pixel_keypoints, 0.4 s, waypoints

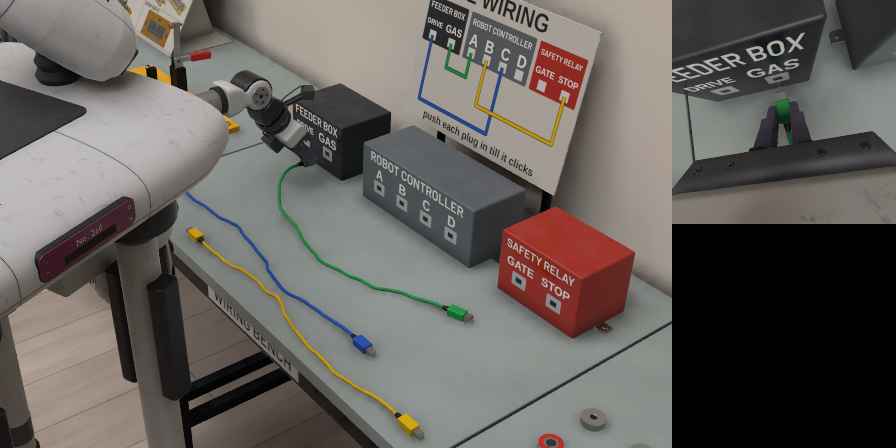R -60 -139 2059, 46 51 73, 59 44 -68, 17. Base. Camera 1049, 0 -84 -54

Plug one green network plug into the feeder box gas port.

R446344503473391500478398506 B500500500
